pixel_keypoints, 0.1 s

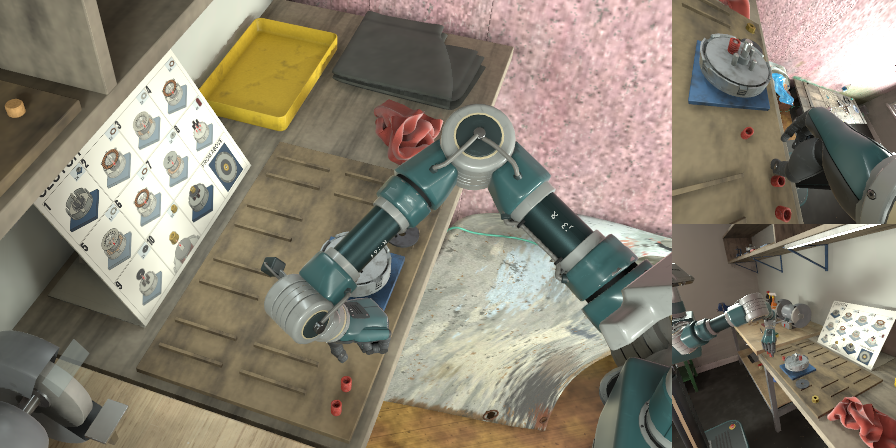R 30 191 1225, 0 68 73, 83 -41 38, 18, tips 15 24 125, 15 70 125, 7 43 74, -10 40 66, -21 39 59. Base. Camera 1084, 0 -68 -73

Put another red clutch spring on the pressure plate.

R510586507t500500500i500500500m500500500r500500500l501500499 B500500500
